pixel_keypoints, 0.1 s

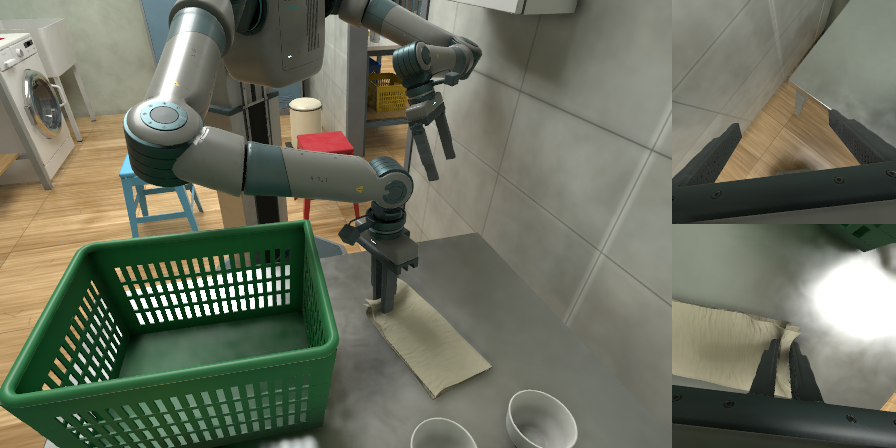R 93 154 771, 4 86 51, -51 -43 75, 16. L 266 -149 982, 36 87 34, -50 49 -71, 128. Camera 589, 0 -82 -57

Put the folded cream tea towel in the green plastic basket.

R560527432559610452549595445 L591342500
